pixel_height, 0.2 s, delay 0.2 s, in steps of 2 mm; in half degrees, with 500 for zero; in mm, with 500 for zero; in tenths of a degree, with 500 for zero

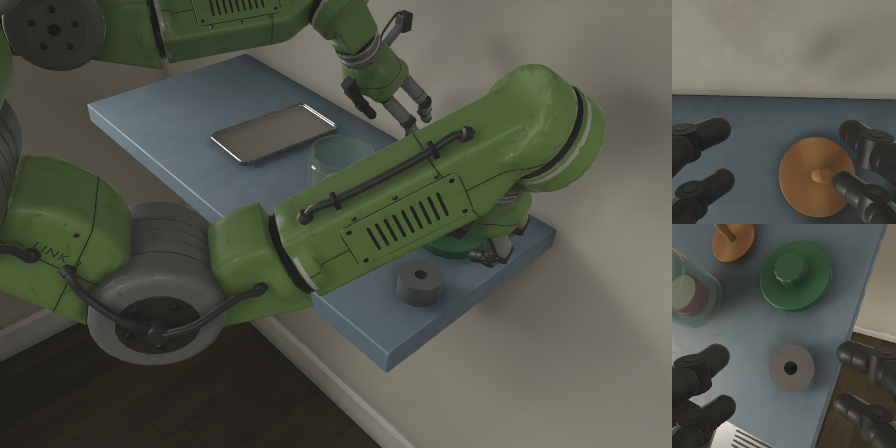R 151 446 559, -3 82 57, 86 32 -40, 65, tips 18 -41 146, 18 40 146, -18 40 146, -18 -41 146. L 113 480 858, 42 82 39, 68 0 -74, 65, tips 19 41 147, 18 -41 146, -18 -40 146, -18 41 147. Base. Camera 1446, 3 63 78, 100 -4 0

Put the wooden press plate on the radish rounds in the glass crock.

R453221500500500500501t500499500i500500500m500500500r500500500 L400119481500502500499t500500500i500500500m500500500r500500500 B500500500
